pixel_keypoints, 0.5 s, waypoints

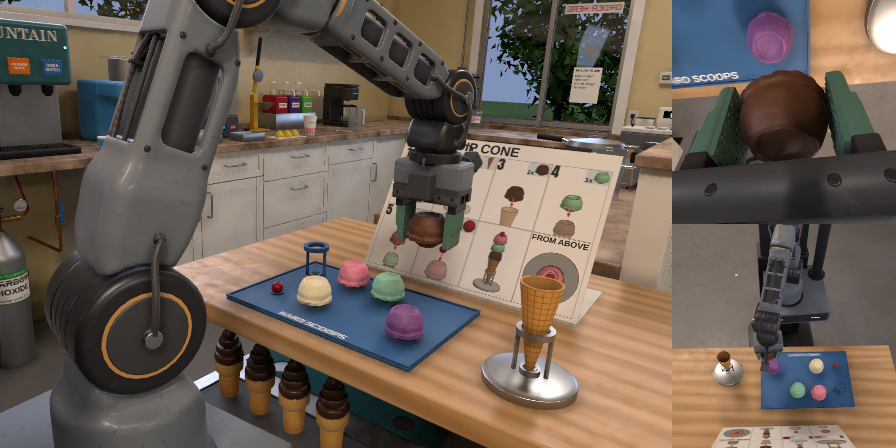R 129 14 746, -4 96 27, 84 18 -51, 58. Base. Camera 374, 4 -96 -26

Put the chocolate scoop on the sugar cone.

R704370368661508376721523372 B500500500
